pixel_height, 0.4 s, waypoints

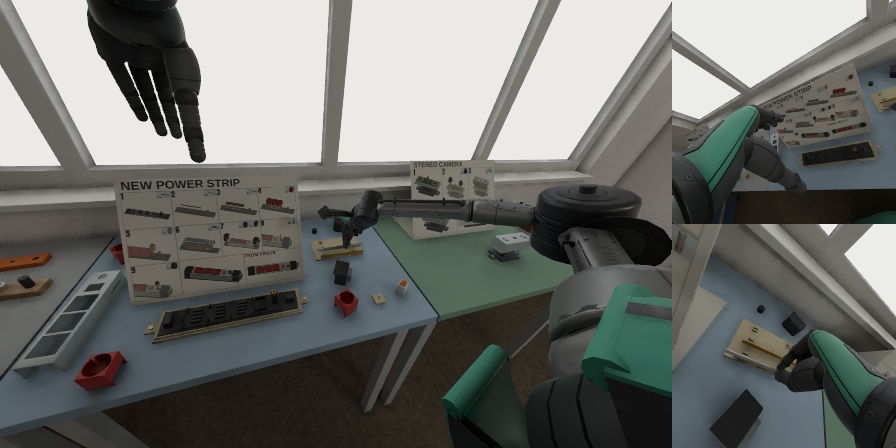R 70 436 552, 0 100 3, -13 -3 99, 0, tips 15 41 125, 17 53 125, 6 44 66, -10 41 60, -22 41 54. L -180 83 298, 0 100 0, 57 0 -82, 96, tips 15 12 123, 21 -106 124, 4 -106 125, -13 -107 122, -28 -104 102. Base. Camera 508, 5 55 83, 100 -9 0

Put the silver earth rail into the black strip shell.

R333255095501499499500t501506498i501495498m500500500r500501499l501500500 L189138425 B500500500
